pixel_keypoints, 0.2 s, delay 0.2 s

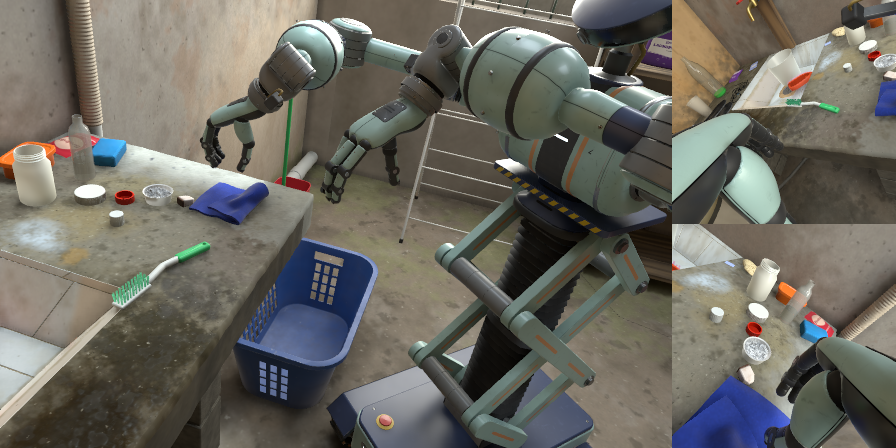R -203 -115 972, -13 85 52, -97 -23 13, 35, tips 15 22 124, 21 71 125, 4 72 125, -13 72 122. L 40 -61 779, -13 84 53, 87 -16 46, 96, tips 15 12 123, 21 -106 124, 4 -106 125, -13 -107 122. Camera 1343, 13 -84 -53

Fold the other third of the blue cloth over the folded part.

R383336499392433494374422503t500506500i500495500m500495500r500494500 L539324500
